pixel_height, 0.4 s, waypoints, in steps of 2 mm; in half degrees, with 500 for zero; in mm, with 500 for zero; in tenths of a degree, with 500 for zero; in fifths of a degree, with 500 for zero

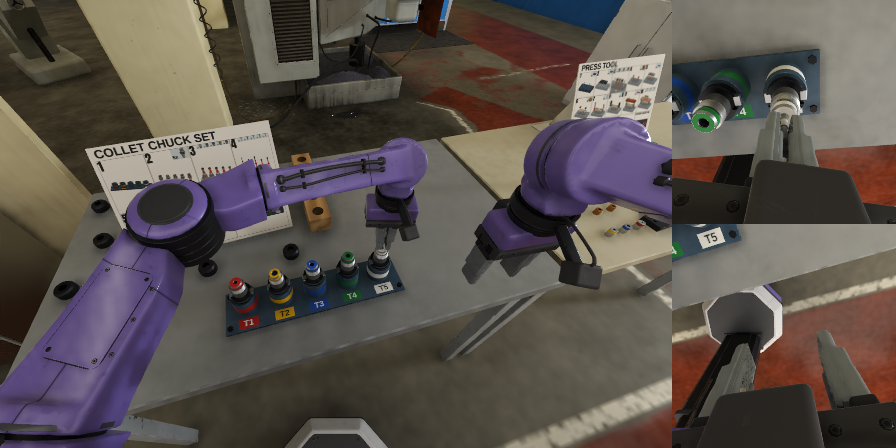R 247 368 228, 0 100 1, 98 0 19, 59. L 105 473 363, -1 100 -2, 100 1 -2, 8. Base. Head 0 49. Camera 1472, 0 75 66, 100 0 0

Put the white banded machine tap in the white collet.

R490268552500498500500 L382244495500500500492 B500500499
